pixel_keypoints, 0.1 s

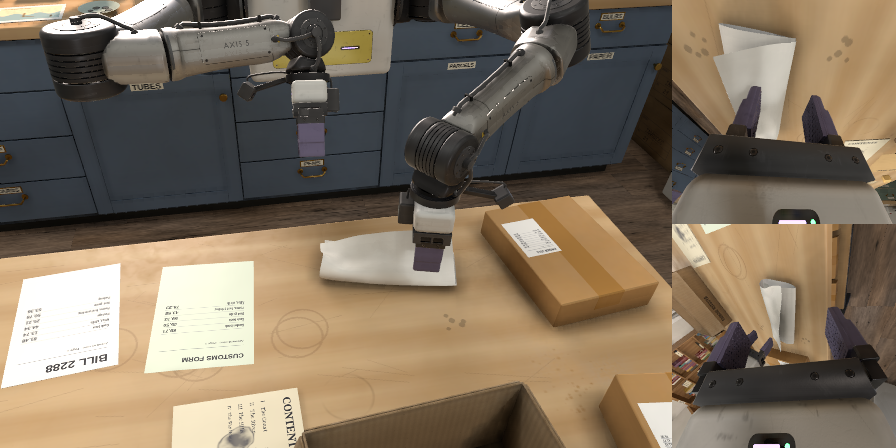R -41 -123 915, 3 99 16, -8 -16 98, 94. L 137 38 850, -1 78 63, -10 63 -77, 53. Base. Camera 1503, 1 -78 -63

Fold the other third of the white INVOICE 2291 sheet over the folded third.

R471272500 L594458524584576525583527522 B500500500
